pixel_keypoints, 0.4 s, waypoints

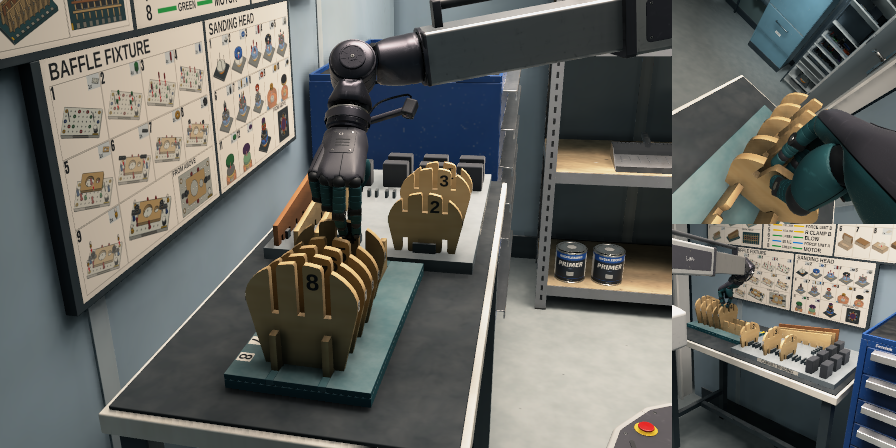R 22 3 1009, 2 93 37, -20 36 -91, 4, tips 14 38 121, 23 58 122, 4 56 123, -8 28 64, -17 31 57. Base. Camera 518, -4 -93 -36

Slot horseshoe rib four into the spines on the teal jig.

R513389504516508502514516506t500518492i499492497m501487493r500500499l501500501 B500500500
